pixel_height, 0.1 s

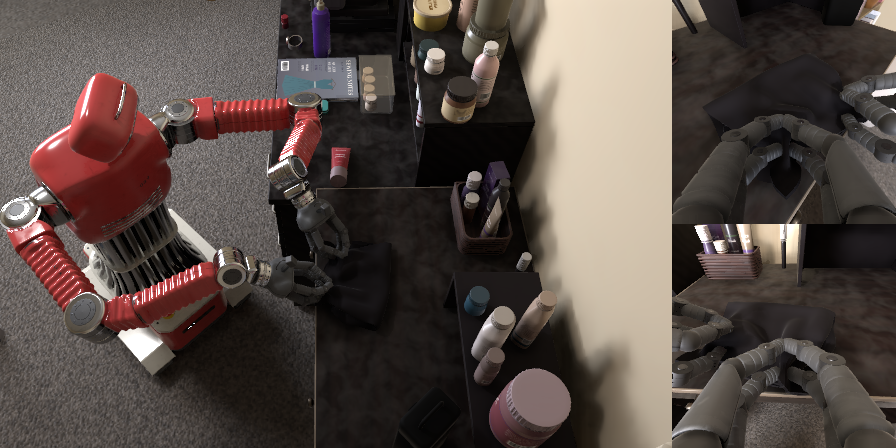R -37 1248 661, 87 49 6, 7 0 -100, 0, tips 18 -4 147, 18 5 148, -18 10 145, -18 -10 146. L 0 1251 758, 52 64 -57, -74 0 -67, 0, tips 19 4 147, 18 -6 148, -18 -8 145, -18 11 146. Camera 1300, 0 83 56, 100 0 0

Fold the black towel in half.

R322284055500500500500t500526484i500462473m500468481r500534478 L336250056500500500500t500474484i500538473m500530480r500466479
